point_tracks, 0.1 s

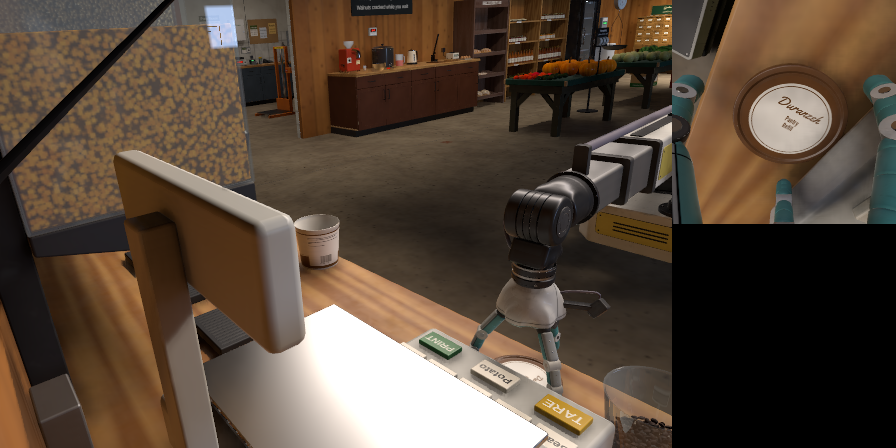R 296 219 769, 7 93 36, -78 27 -57, 142, tips 0 -82 147, 71 41 147, -71 41 147. Camera 526, -6 -93 -36
0: (530.3, 295.9, 0.726)
1: (552.1, 342.1, 0.814)
2: (493.7, 387.5, 0.723)
3: (0.000, -0.082, 0.147)
4: (0.071, 0.041, 0.147)
5: (-0.071, 0.041, 0.147)

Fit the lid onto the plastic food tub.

0: (530.0, 299.0, 0.727)
1: (551.8, 344.8, 0.816)
2: (493.4, 390.4, 0.725)
